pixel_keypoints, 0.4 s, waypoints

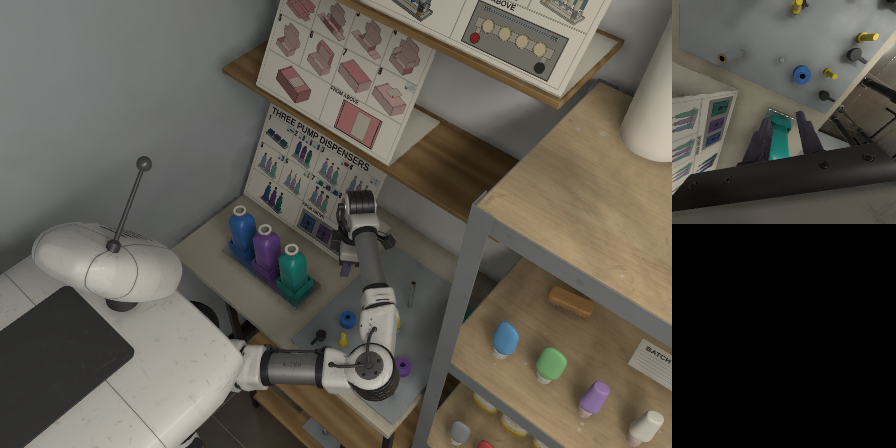R 22 99 1510, -12 62 78, -4 78 -63, 34. Base. Camera 1423, -1 -63 -78

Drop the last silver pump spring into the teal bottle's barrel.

R559572490560599491563627491
